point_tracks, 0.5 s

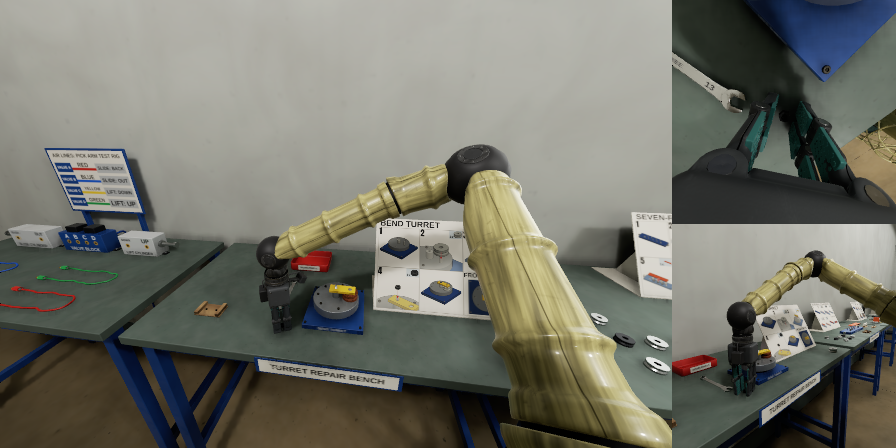R -160 288 664, 0 93 38, 30 36 -88, 26. Base. Camera 533, 0 -93 -37
0: (277.0, 287.0, 0.619)
1: (280.3, 314.6, 0.684)
2: (281.6, 326.1, 0.643)
base: (0.000, 0.000, 0.000)

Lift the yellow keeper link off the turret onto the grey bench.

0: (277.1, 283.3, 0.615)
1: (280.4, 311.4, 0.680)
2: (281.4, 322.9, 0.639)
